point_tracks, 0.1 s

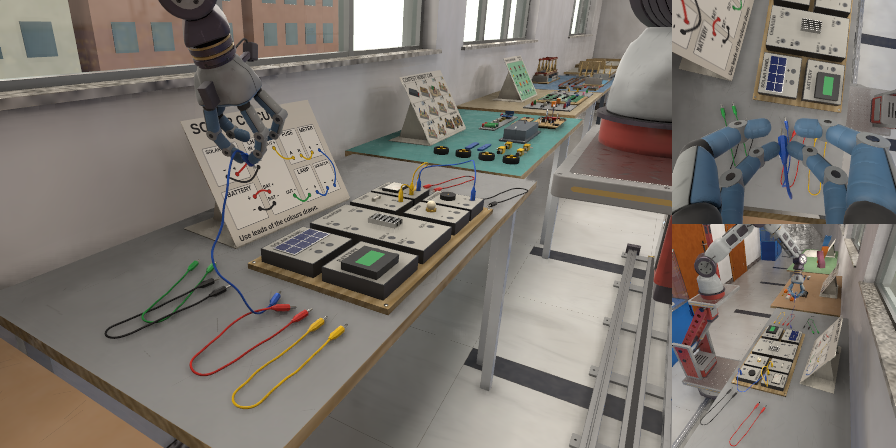R -132 -119 766, 21 72 66, 91 9 -40, 22, tips 18 -20 131, 18 18 128, -18 10 145, -18 -13 145. Base. Camera 451, -1 -93 -37
0: (223.4, 77.5, 0.686)
1: (240.2, 146.9, 0.774)
2: (262.8, 147.8, 0.757)
3: (0.018, -0.020, 0.131)
4: (0.018, 0.018, 0.128)
5: (-0.018, 0.010, 0.145)
6: (-0.018, -0.013, 0.145)
base: (0.000, 0.000, 0.000)

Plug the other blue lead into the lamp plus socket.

0: (233.5, 51.9, 0.690)
1: (246.6, 128.7, 0.767)
2: (268.3, 129.5, 0.748)
3: (0.018, -0.020, 0.130)
4: (0.018, 0.017, 0.128)
5: (-0.017, 0.001, 0.141)
6: (-0.020, -0.002, 0.141)
